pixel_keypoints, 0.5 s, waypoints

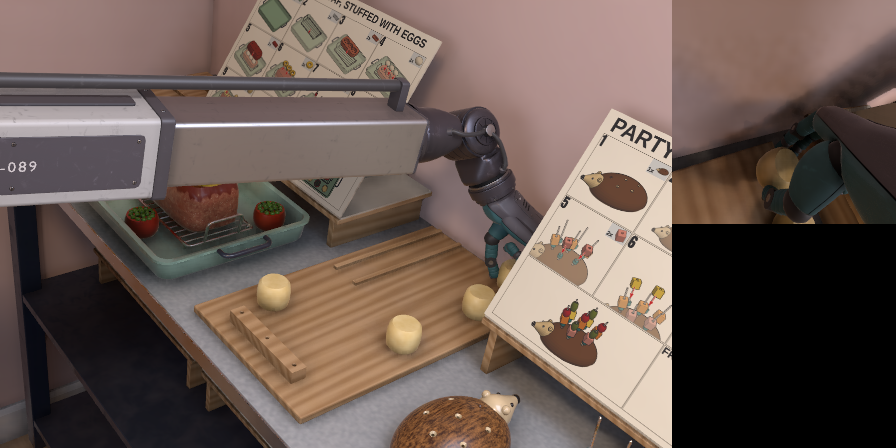R 260 74 1242, -13 87 48, 95 24 -18, 39, tips 15 19 122, 24 73 123, 6 72 123, -8 29 64, -17 31 56. Base. Camera 731, 12 -85 -52

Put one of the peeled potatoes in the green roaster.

R698463498662566497693577499t502516496i499492499m500493498r500500499l500500500 B500500500
